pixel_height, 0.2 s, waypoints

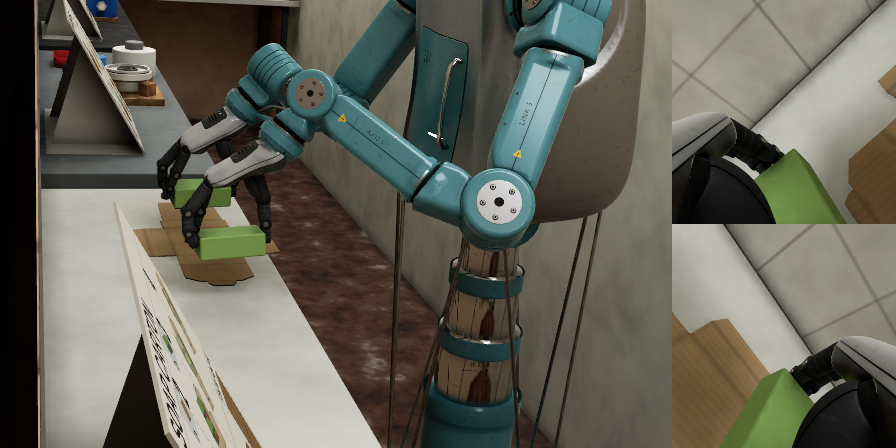R -178 475 1626, -6 98 20, -95 0 -30, 87, tips 15 -2 125, 21 103 125, 4 98 125. L -110 467 1388, 1 100 0, 96 -1 27, 86, tips 15 2 125, 21 -100 126, 3 -97 126. Camera 549, 2 30 95, 100 -8 0

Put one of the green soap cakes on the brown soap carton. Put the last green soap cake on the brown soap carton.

R201190072500502500485t501532499i499482504m500488500 L229234083500501501485t501467499i499517503m501512500
